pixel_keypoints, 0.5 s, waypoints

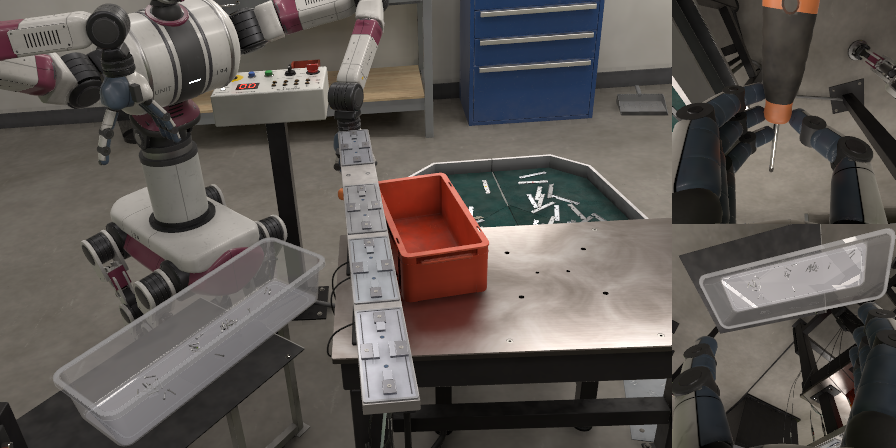R -395 -159 1373, 9 86 50, 73 -39 56, 126, tips 0 -75 145, 23 74 147, 0 74 147, -23 74 147. L 53 -118 1843, 12 86 49, -91 -10 41, 20, tips 0 13 143, 23 -24 146, 0 -24 146, -23 -15 145. Camera 1045, -8 -86 -50

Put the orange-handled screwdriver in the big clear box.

R288293500269398500334362500t500500500i500500500m500500500r500500500 L471401476473463476482465477t500489495i500508498m500509498r500504499
